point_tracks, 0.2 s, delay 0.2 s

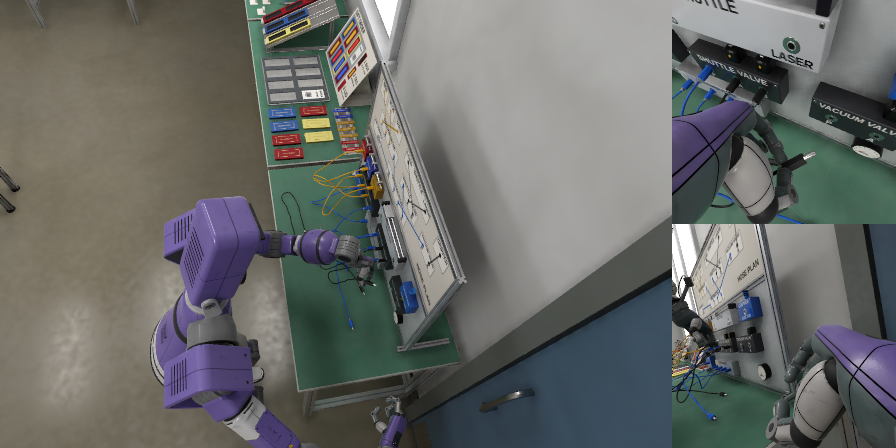R 145 562 1382, -30 -46 84, 76 -65 -8, 12, tips 18 28 106, 18 66 108, 6 43 74, -10 40 66. L 105 207 1529, 4 88 47, -47 43 -77, 0, tips 18 -35 106, 20 -56 108, 6 -45 62, -10 -44 55. Base. Camera 1576, 8 -52 -85
0: (397.1, 433.7, 1.282)
1: (377.2, 404.2, 1.384)
2: (384.9, 397.9, 1.381)
3: (0.018, 0.028, 0.106)
4: (0.018, 0.066, 0.108)
5: (0.006, 0.043, 0.074)
6: (-0.010, 0.040, 0.066)
10: (365.0, 253.2, 1.473)
11: (363.9, 284.0, 1.521)
12: (366.4, 280.9, 1.537)
13: (0.018, -0.035, 0.106)
14: (0.020, -0.056, 0.108)
15: (0.006, -0.045, 0.062)
16: (-0.010, -0.044, 0.055)
base: (0.000, 0.000, 0.000)

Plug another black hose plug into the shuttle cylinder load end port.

0: (397.1, 433.8, 1.282)
1: (377.2, 404.3, 1.384)
2: (384.9, 398.0, 1.381)
5: (0.006, 0.043, 0.073)
10: (362.7, 233.3, 1.476)
11: (362.9, 266.1, 1.514)
12: (364.7, 263.4, 1.531)
13: (0.019, -0.045, 0.101)
14: (0.021, -0.046, 0.102)
16: (-0.010, -0.043, 0.056)
